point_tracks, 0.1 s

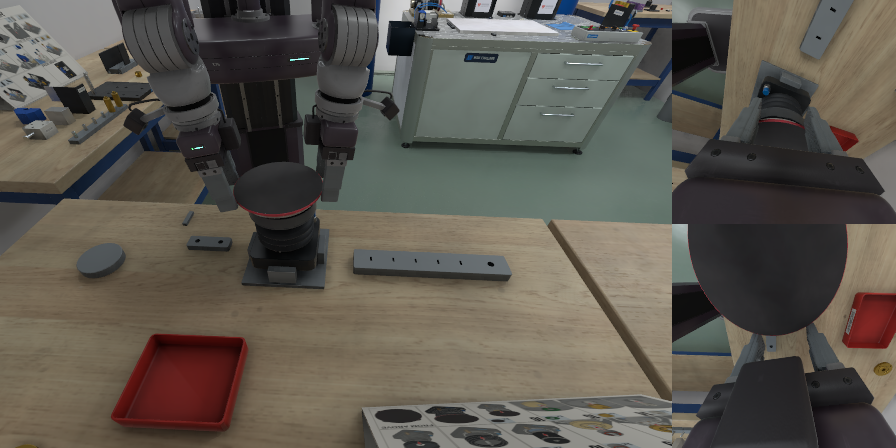R -180 -56 519, 11 71 69, 17 67 -72, 61. L -16 -73 543, -14 74 66, 17 67 -72, 61. Base. Camera 499, 2 -73 -68
0: (198.1, 122.2, 0.436)
1: (229.5, 175.9, 0.548)
2: (225.6, 204.7, 0.489)
10: (335.6, 115.1, 0.464)
11: (329.5, 195.4, 0.514)
12: (322.5, 168.7, 0.572)
base: (0.000, 0.000, 0.000)

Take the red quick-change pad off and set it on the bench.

0: (198.9, 121.3, 0.435)
1: (230.7, 175.3, 0.547)
2: (227.4, 203.8, 0.489)
10: (334.4, 115.0, 0.463)
11: (327.6, 195.5, 0.513)
12: (320.5, 168.8, 0.570)
